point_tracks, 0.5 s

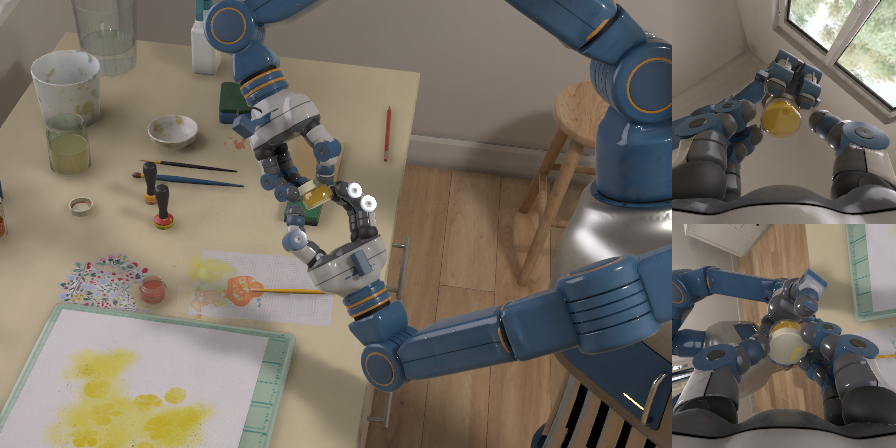R -35 -61 1463, 45 89 -1, -69 36 63, 26, tips 0 -24 115, 17 24 117, -17 25 117. L -19 -19 1463, -45 -89 1, -83 41 -39, 47, tips 0 35 116, 15 -35 117, -15 -34 117. Camera 1142, 5 -78 -63
0: (267.4, 94.4, 1.464)
1: (320.5, 169.7, 1.448)
2: (296.4, 183.2, 1.477)
3: (0.000, -0.024, 0.115)
4: (0.017, 0.024, 0.117)
5: (-0.017, 0.025, 0.117)
10: (361.7, 290.4, 1.461)
11: (299.0, 218.6, 1.450)
12: (341.8, 197.9, 1.476)
13: (0.000, 0.035, 0.116)
14: (0.015, -0.035, 0.117)
15: (-0.015, -0.034, 0.117)

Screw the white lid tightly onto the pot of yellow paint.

0: (269.6, 99.2, 1.464)
1: (318.6, 176.8, 1.452)
2: (302.5, 185.7, 1.472)
3: (0.000, -0.012, 0.109)
4: (0.016, 0.013, 0.112)
5: (-0.015, 0.013, 0.112)
10: (361.7, 290.4, 1.461)
11: (298.8, 218.7, 1.449)
12: (342.0, 197.8, 1.476)
13: (0.000, 0.036, 0.116)
14: (0.015, -0.034, 0.117)
15: (-0.015, -0.035, 0.117)
